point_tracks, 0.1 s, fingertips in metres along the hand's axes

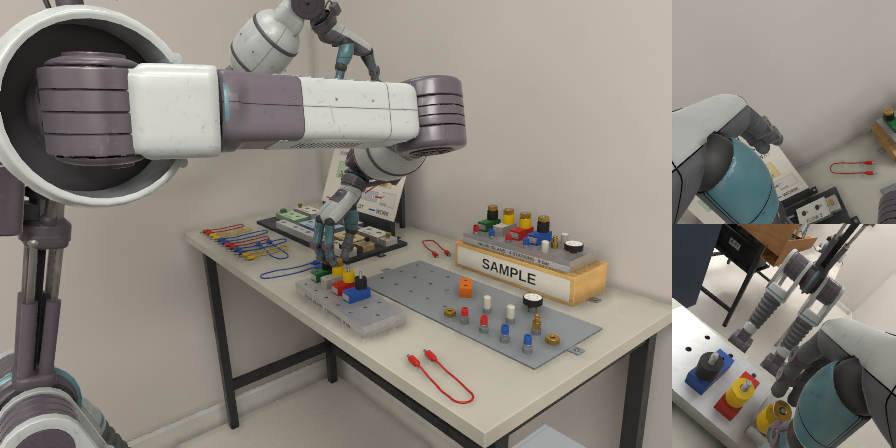R 3 77 1214, 0 97 26, -74 17 -65, 26, tips 21 35 153, 34 81 155, 9 82 154. L 53 -347 1307, 7 96 29, -78 23 -58, 119, tips 22 14 152, 30 -130 154, 6 -130 154. Camera 1372, -7 -96 -29
0: (336.3, 206.4, 1.183)
1: (343.3, 252.9, 1.228)
2: (329.1, 257.1, 1.199)
3 thumb: (0.021, 0.035, 0.153)
4 index: (0.034, 0.081, 0.155)
5 middle: (0.009, 0.082, 0.154)
10: (352.8, 40.0, 1.272)
11: (334.6, 91.2, 1.267)
12: (375.4, 87.0, 1.347)
13 thumb: (0.022, 0.014, 0.152)
14 index: (0.030, -0.130, 0.154)
15 middle: (0.006, -0.130, 0.154)

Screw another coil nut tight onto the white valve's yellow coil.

0: (333.8, 206.3, 1.186)
1: (339.0, 252.4, 1.235)
2: (332.7, 257.9, 1.192)
4 index: (0.034, 0.080, 0.155)
10: (352.7, 39.9, 1.272)
11: (334.5, 91.1, 1.266)
12: (375.3, 86.9, 1.346)
